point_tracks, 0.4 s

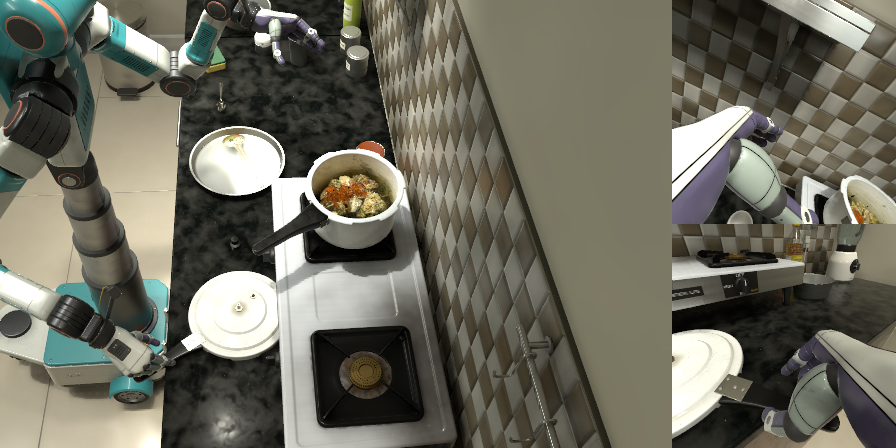R -381 284 1535, 41 22 89, 65 62 -45, 26, tips 15 16 122, 15 78 123, 6 36 87, -8 32 78, -18 32 70. L -82 -406 1651, 49 87 -8, -82 42 -40, 93, tips 15 10 122, 21 -103 119, 4 -105 123, -13 -106 119, -28 -101 98. Camera 1451, 5 -62 -78
0: (125.1, 348.8, 1.429)
1: (156.3, 344.7, 1.546)
2: (167.5, 359.3, 1.525)
3: (0.015, 0.016, 0.122)
4: (0.015, 0.078, 0.123)
5: (0.006, 0.036, 0.087)
6: (-0.008, 0.032, 0.078)
7: (-0.018, 0.032, 0.070)
10: (276.0, 8.5, 1.661)
11: (280.1, 59.1, 1.628)
12: (320.1, 43.7, 1.673)
13: (0.015, 0.010, 0.122)
14: (0.021, -0.103, 0.119)
15: (0.004, -0.105, 0.123)
16: (-0.013, -0.106, 0.119)
17: (-0.028, -0.101, 0.098)

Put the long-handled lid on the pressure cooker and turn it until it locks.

0: (128.6, 348.7, 1.439)
1: (159.4, 344.7, 1.556)
2: (170.5, 359.2, 1.535)
4: (0.015, 0.079, 0.123)
6: (-0.008, 0.031, 0.078)
7: (-0.018, 0.032, 0.071)
10: (276.0, 8.6, 1.661)
11: (280.1, 59.1, 1.628)
12: (320.1, 43.7, 1.673)
